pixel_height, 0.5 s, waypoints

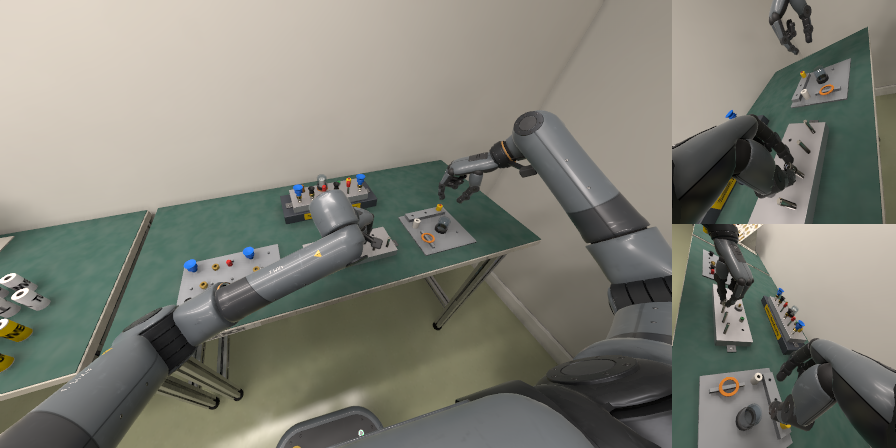R 329 392 506, -4 100 1, -88 -4 47, 17, tips 17 24 123, 26 69 125, 6 44 75, -13 40 67. L 65 460 394, 4 100 5, -47 6 -88, 0, tips 16 -34 123, 24 -57 125, 6 -45 64, -14 -43 56. Base. Head -14 45. Camera 533, 0 71 71, 100 0 0

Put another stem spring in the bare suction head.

R451195141500500500499t500500500m500500500r500500500 L358247045500500500499t502492498i499508497m500500500r500500500 B500500500
